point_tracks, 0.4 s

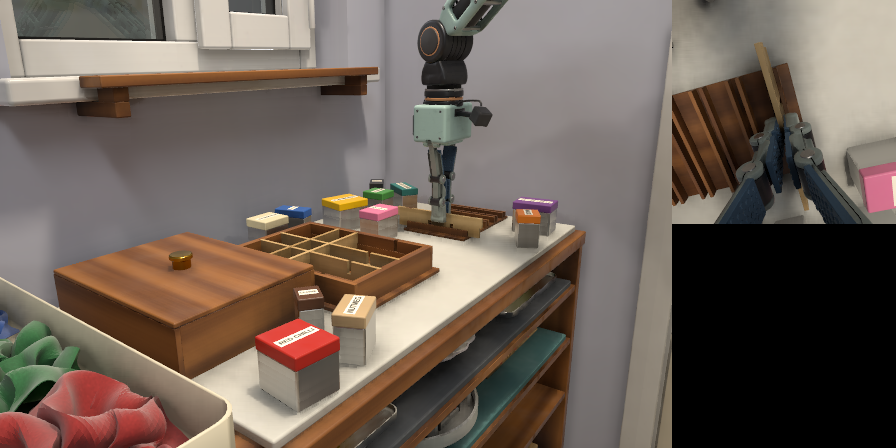R 184 -24 966, 3 96 27, -64 23 -73, 4. Camera 1080, -3 -96 -27
0: (441.8, 140.2, 0.933)
1: (443.6, 207.7, 0.975)
2: (436.7, 210.5, 0.957)

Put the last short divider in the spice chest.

0: (441.4, 131.3, 0.928)
1: (442.6, 199.7, 0.968)
2: (436.9, 202.0, 0.954)
